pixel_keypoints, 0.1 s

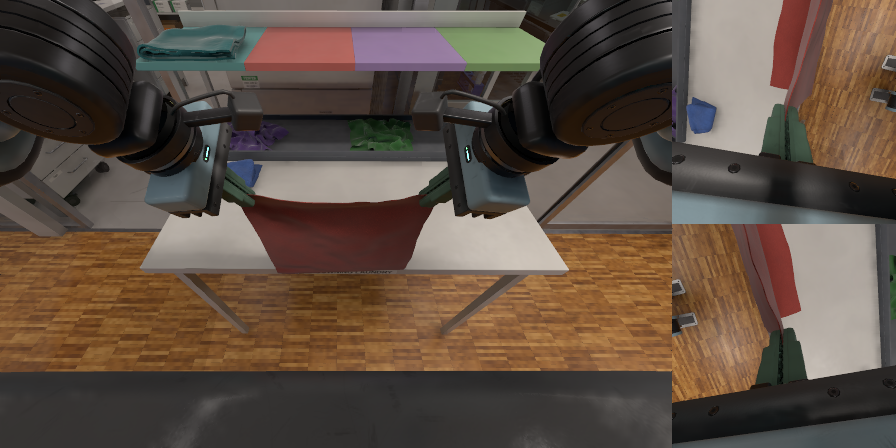R 135 -39 346, -21 28 94, 1 -96 29, 2. L -132 -39 347, 21 29 93, -1 96 -29, 2. Base. Head 0 52. Camera 1342, 0 -62 -78

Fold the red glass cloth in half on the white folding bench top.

R661387499593467501591450498 L340386500407467502409450498 B500500500 E500500
